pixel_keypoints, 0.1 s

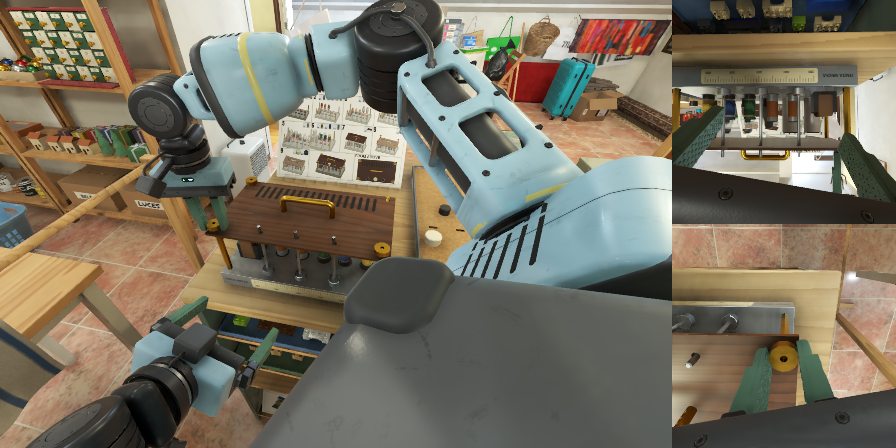R -226 -3 517, 2 76 65, -100 3 -1, 25. L -151 146 420, 21 -21 96, -92 -37 12, 110. Base. Head -55 40. Camera 1336, 0 -77 -64

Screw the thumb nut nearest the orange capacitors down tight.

R355410500388497498367496502 B500500500 E500500
